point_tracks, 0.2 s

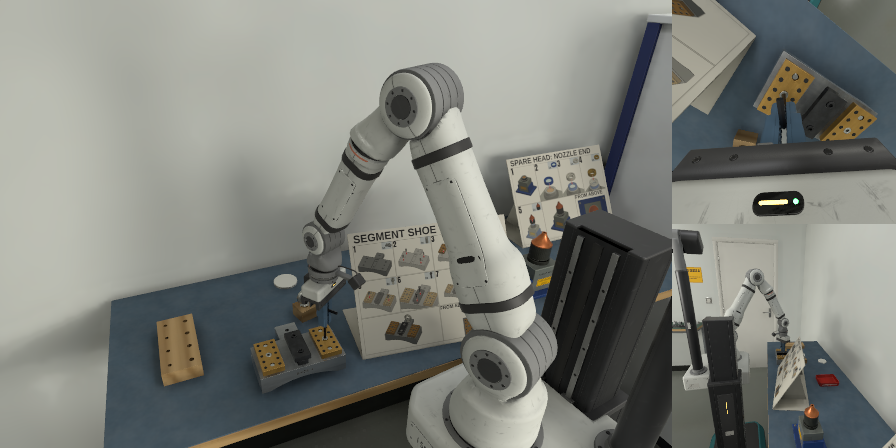R -26 218 1046, 0 88 48, -53 41 -75, 5. Base. Camera 806, 0 -88 -47
0: (323.1, 275.3, 0.988)
1: (326.6, 315.2, 1.056)
2: (320.6, 321.5, 1.037)
base: (0.000, 0.000, 0.000)

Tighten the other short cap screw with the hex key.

0: (323.0, 274.7, 0.988)
1: (326.0, 315.3, 1.053)
2: (321.2, 320.4, 1.038)
